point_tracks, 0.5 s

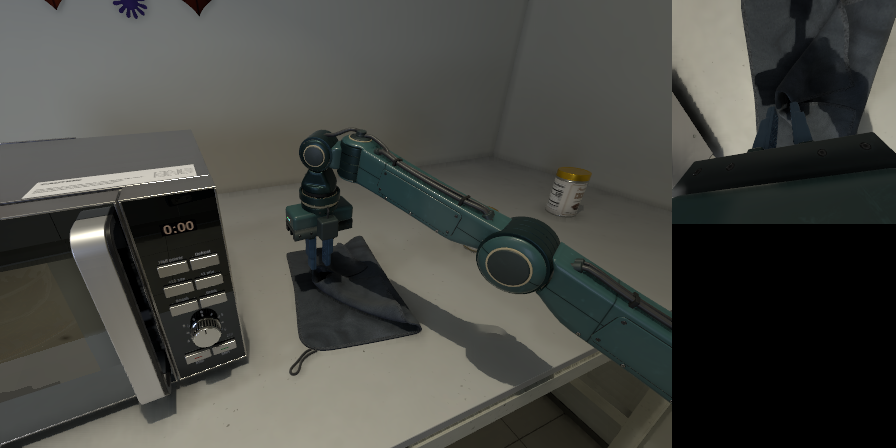R -32 70 612, -3 85 53, 90 -21 39, 19. Camera 406, 0 -89 -46
0: (318.6, 204.8, 0.549)
1: (309.0, 261.7, 0.605)
2: (327.4, 256.6, 0.620)

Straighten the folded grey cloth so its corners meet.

0: (327.2, 201.7, 0.551)
1: (319.8, 260.5, 0.602)
2: (331.4, 253.7, 0.622)
